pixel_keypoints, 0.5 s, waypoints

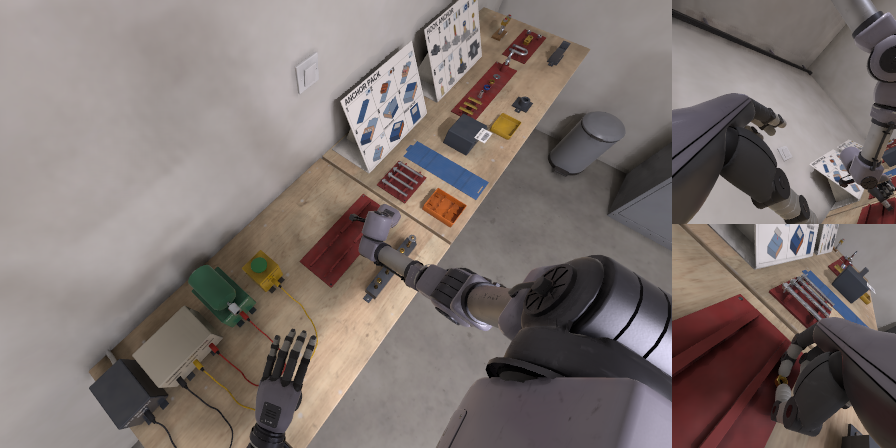R 155 3 1063, 0 45 89, 49 -77 39, 1, tips 16 34 108, 22 58 110, 5 44 68, -11 40 60, -27 37 55. L -64 270 620, 28 -57 77, -13 77 62, 96, tips 15 12 123, 26 -105 124, 5 -106 125, -16 -106 122, -40 -102 103. Base. Head -52 63. Camera 1754, 0 -45 -89

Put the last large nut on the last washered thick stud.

R547472488542499491544495488t500505499i500496498m500501497r500502497l500501498 L444785499t500500500 B500500500
